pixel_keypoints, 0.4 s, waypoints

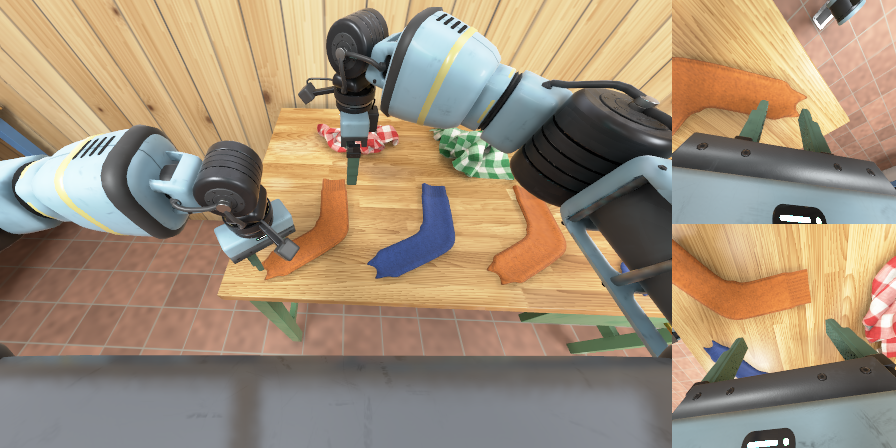R 32 -141 496, 0 57 82, -1 -82 57, 110. L -128 66 446, 0 58 82, -82 47 -33, 44. Base. Head 0 55. Camera 1248, 0 -57 -82

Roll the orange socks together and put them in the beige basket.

R510335551509435558507389526 L417495500 B500500500
